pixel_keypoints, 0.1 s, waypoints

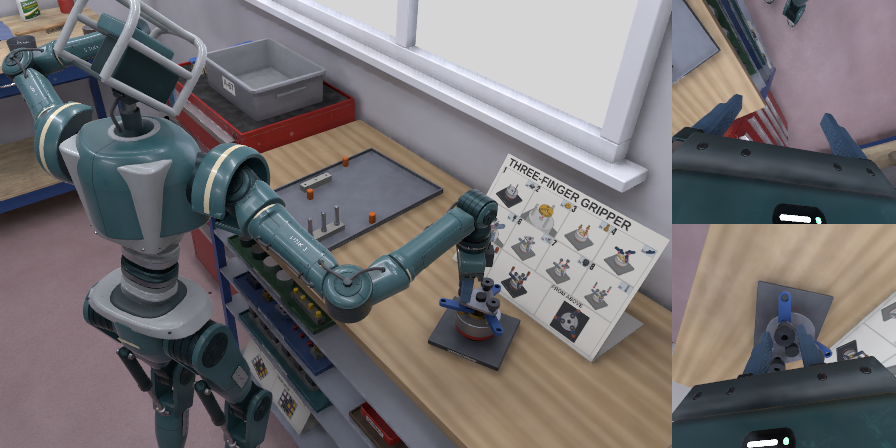R 272 138 1291, 1 80 60, 10 -60 80, 35. L -487 -299 1621, 1 80 60, -100 -1 3, 110. Base. Camera 1023, -1 -80 -60

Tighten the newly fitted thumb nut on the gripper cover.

R634530500628609500626583500 L307266500 B500500500
